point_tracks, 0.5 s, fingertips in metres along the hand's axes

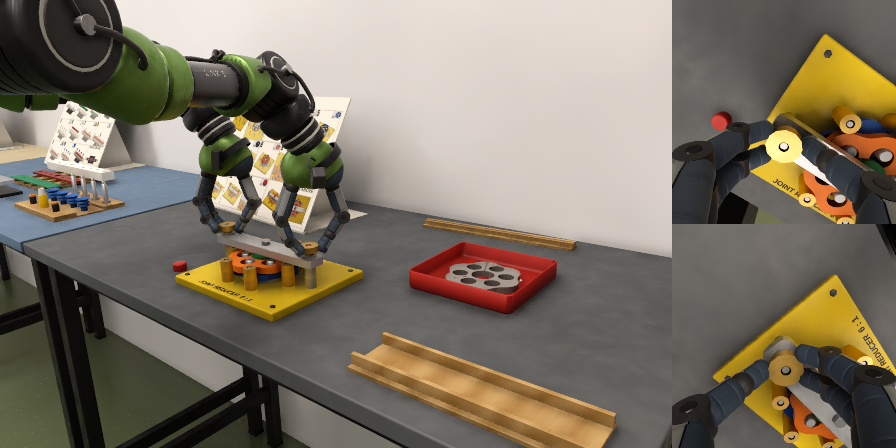R -39 28 840, -4 96 28, -97 3 -25, 20, tips 0 -20 145, 12 17 147, -12 19 147. L -187 -1 968, -4 95 31, 97 11 -21, 21, tips 0 21 145, 12 -17 146, -12 -17 146. Base. Camera 1202, -4 -96 -29
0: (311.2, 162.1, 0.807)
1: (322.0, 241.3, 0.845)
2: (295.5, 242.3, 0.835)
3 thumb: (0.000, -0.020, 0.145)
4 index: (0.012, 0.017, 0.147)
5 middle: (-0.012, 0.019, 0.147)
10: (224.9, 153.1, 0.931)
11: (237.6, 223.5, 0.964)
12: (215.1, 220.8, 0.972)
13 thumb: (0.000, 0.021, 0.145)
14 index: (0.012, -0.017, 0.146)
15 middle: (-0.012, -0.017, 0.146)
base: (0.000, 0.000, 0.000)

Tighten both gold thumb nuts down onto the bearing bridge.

0: (306.1, 163.5, 0.798)
1: (312.5, 244.8, 0.829)
2: (305.1, 239.1, 0.850)
3 thumb: (0.000, -0.003, 0.139)
4 index: (0.012, 0.006, 0.143)
5 middle: (-0.012, 0.005, 0.142)
10: (217.7, 154.1, 0.924)
11: (224.5, 225.1, 0.955)
12: (227.1, 219.7, 0.979)
13 thumb: (0.000, 0.005, 0.139)
14 index: (0.012, -0.005, 0.142)
15 middle: (-0.012, -0.007, 0.143)
